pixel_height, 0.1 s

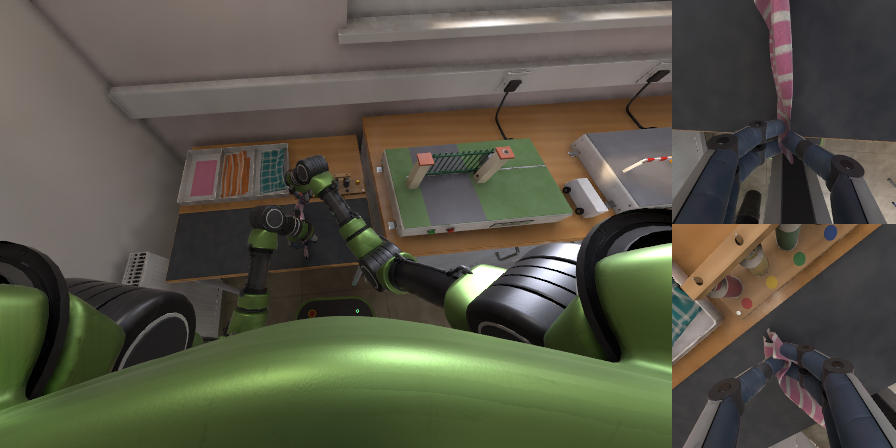R -133 765 447, 0 100 0, 90 0 -44, 0, tips 0 -7 146, 12 4 147, -12 5 148. L -114 766 262, 0 100 0, 100 0 7, 0, tips 0 5 142, 12 -7 145, -12 -7 145. Base. Head -3 66. Camera 877, 0 91 41, 100 0 0

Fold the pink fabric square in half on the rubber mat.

R306199104500500500500t500516493i500489495m500487494 L309243103500500500500t500494498i500505498m500505498 B500500500 E500499
